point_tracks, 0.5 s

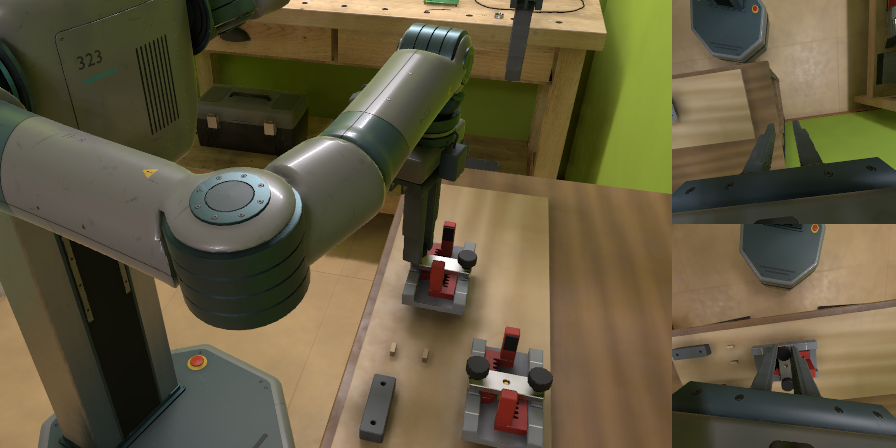R 110 30 846, 1 81 59, 51 -51 69, 24. L 300 -263 1073, 0 81 59, 25 -57 78, 33. Base. Camera 608, -1 -81 -59
0: (424.0, 167.8, 0.776)
1: (410.2, 254.4, 0.831)
2: (424.2, 236.8, 0.862)
10: (525.2, -5.3, 1.003)
11: (513.1, 61.5, 1.094)
12: (512.2, 73.3, 1.053)
base: (0.000, 0.000, 0.000)

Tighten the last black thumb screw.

0: (424.9, 167.8, 0.775)
1: (402.1, 245.5, 0.846)
2: (433.7, 245.1, 0.846)
10: (525.2, -5.4, 1.002)
11: (513.1, 61.4, 1.094)
12: (512.3, 73.2, 1.052)
